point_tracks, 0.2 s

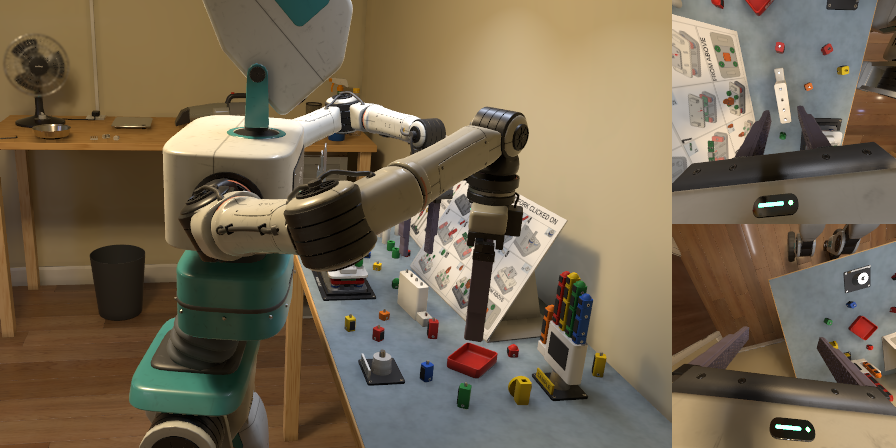R 202 124 1023, -5 95 32, 23 -30 93, 128. L 178 54 1578, -5 94 32, -94 6 -34, 50. Base. Camera 1553, 5 -95 -32
0: (485.3, 230.4, 0.984)
1: (473.0, 332.2, 0.955)
2: (477.7, 289.2, 1.092)
10: (420.3, 195.6, 1.539)
11: (400.9, 248.6, 1.566)
12: (429.3, 246.3, 1.590)
base: (0.000, 0.000, 0.000)

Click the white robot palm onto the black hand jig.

0: (485.3, 230.4, 0.984)
1: (473.0, 332.2, 0.954)
2: (477.7, 289.2, 1.091)
10: (419.9, 206.6, 1.548)
11: (400.9, 259.3, 1.575)
12: (429.2, 256.7, 1.598)
